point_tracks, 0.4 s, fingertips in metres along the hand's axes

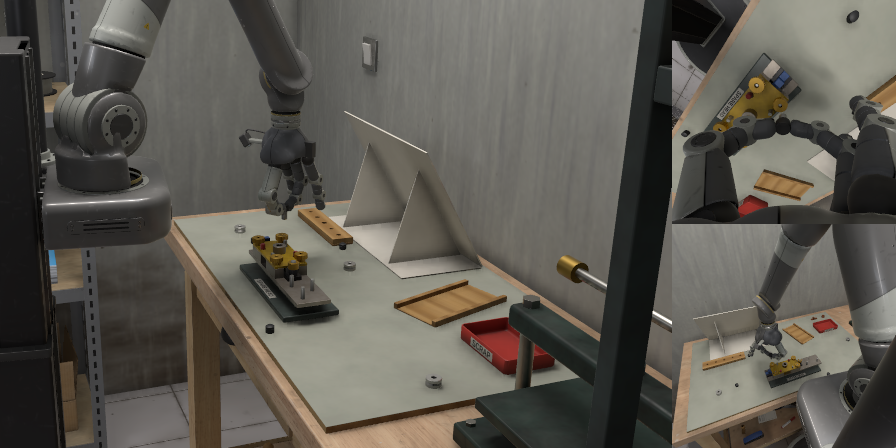R -103 -27 1835, -2 94 33, 46 -28 84, 15, tips 0 -22 157, 30 94 177, 0 16 160, -30 95 177. Base. Camera 707, 3 -95 -32
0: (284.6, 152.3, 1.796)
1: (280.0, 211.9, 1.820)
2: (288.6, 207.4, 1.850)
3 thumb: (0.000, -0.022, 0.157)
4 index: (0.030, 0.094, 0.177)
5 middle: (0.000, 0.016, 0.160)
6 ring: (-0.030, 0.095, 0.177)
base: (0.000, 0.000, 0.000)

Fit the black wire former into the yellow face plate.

0: (279.3, 156.4, 1.759)
1: (275.8, 216.0, 1.790)
2: (282.9, 213.8, 1.804)
3 thumb: (0.000, -0.016, 0.155)
5 middle: (0.000, 0.008, 0.155)
6 ring: (-0.030, 0.094, 0.177)
